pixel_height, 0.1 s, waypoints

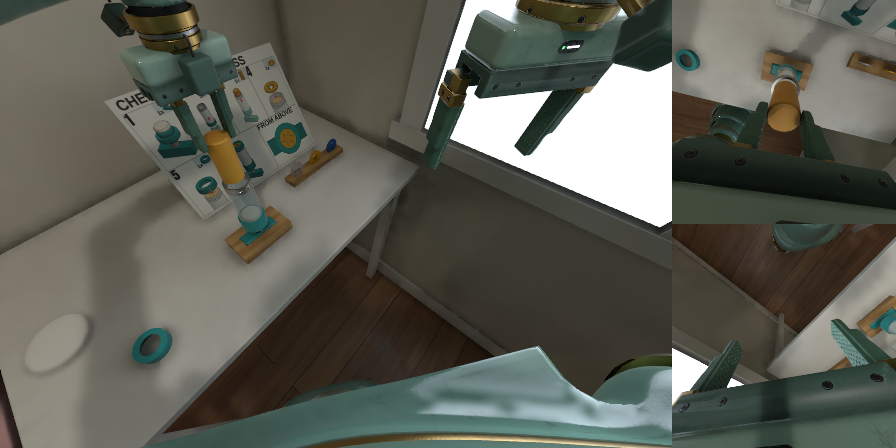R 167 174 232, 0 100 0, -98 0 -20, 110. L -188 224 332, -1 100 -2, 63 2 78, 40. Base. Camera 510, 0 81 59, 100 0 0

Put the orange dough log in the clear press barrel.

R481148336 L221148260500500500496 B500500500
